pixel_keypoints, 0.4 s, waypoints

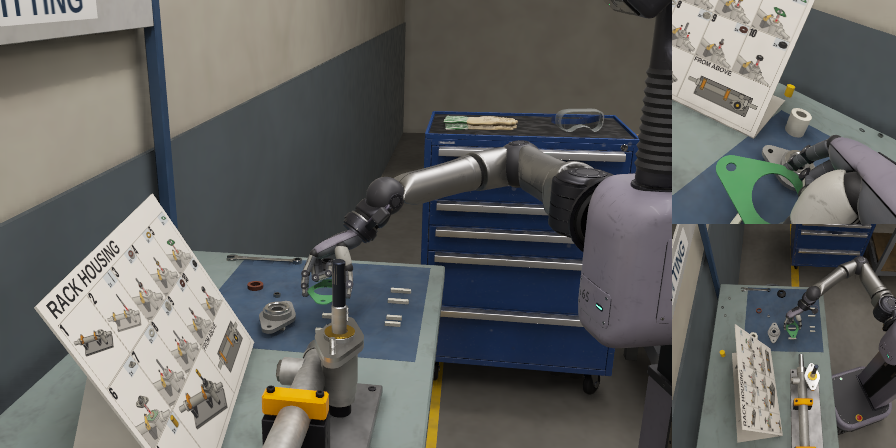R -17 117 1245, -5 98 -19, -99 -3 11, 41, tips 13 3 105, 12 75 106, 5 38 53, -8 36 47. Base. Camera 572, -1 -95 -31

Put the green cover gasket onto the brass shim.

R491459475501561474473561474t500508500i500494500m500499500r500499500 B500500500
